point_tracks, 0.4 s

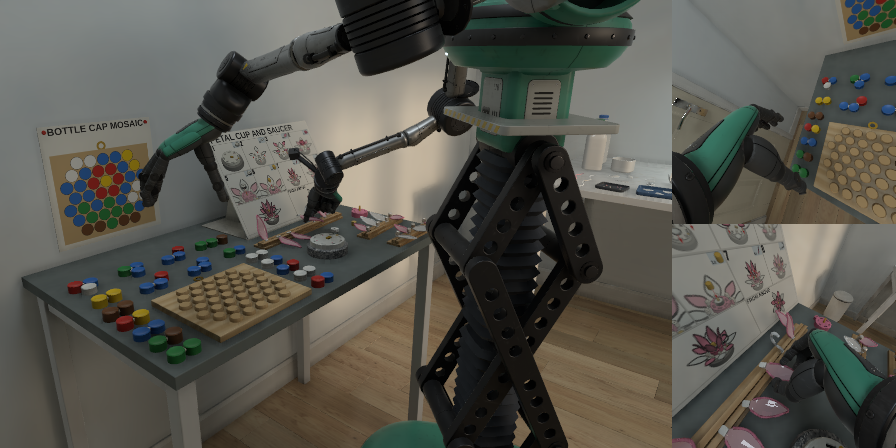R -71 -23 1370, -42 78 46, 37 -32 87, 13, tips 15 27 124, 15 65 126, 7 44 70, -10 40 62, -21 40 56. L -251 -47 844, 0 95 32, 99 -3 11, 96, tips 15 12 123, 21 -106 124, 4 -106 125, -13 -107 122, -28 -104 102. Base. Camera 476, 1 -95 -32
0: (327.0, 178.6, 1.314)
1: (306.5, 216.5, 1.355)
2: (311.4, 212.9, 1.384)
3: (0.015, 0.027, 0.124)
4: (0.015, 0.065, 0.126)
5: (0.007, 0.044, 0.070)
6: (-0.010, 0.040, 0.062)
7: (-0.021, 0.040, 0.056)
10: (179.7, 123.4, 0.805)
11: (221.4, 194.2, 0.850)
12: (151.1, 196.0, 0.838)
13: (0.015, 0.012, 0.123)
14: (0.021, -0.106, 0.124)
15: (0.004, -0.106, 0.125)
16: (-0.013, -0.107, 0.122)
17: (-0.028, -0.104, 0.102)
base: (0.000, 0.000, 0.000)

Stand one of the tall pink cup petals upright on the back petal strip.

0: (319.7, 171.1, 1.336)
1: (309.0, 213.7, 1.363)
2: (308.6, 211.4, 1.382)
3: (0.015, 0.030, 0.123)
4: (0.015, 0.062, 0.124)
5: (0.007, 0.044, 0.071)
10: (179.7, 123.2, 0.805)
11: (221.4, 194.1, 0.850)
12: (151.1, 195.8, 0.838)
